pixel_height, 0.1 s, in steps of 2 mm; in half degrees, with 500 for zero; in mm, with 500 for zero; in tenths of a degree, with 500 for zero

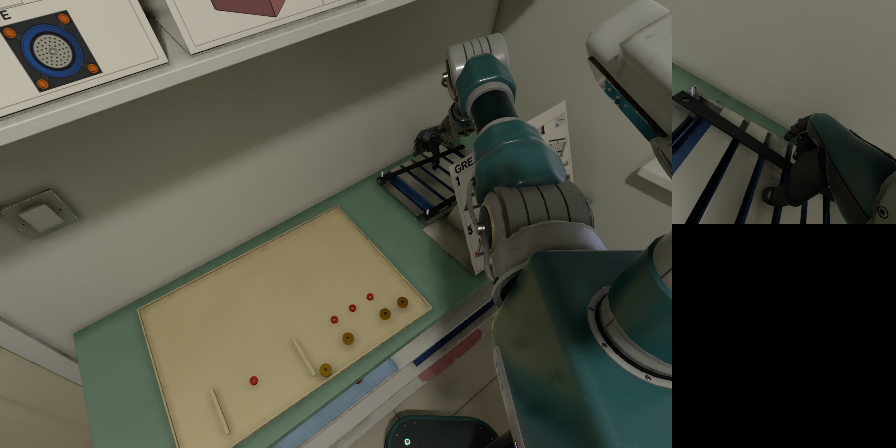R 238 748 901, 1 100 -1, -46 1 89, 51, tips 16 2 124, 15 92 125, 6 43 75, -10 40 66, -21 39 60. Base. Camera 1649, -5 76 65, 100 7 0

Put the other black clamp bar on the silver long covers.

R425158449500500500482t500513484i500486483m500500500r500500500l500500501 B500500500
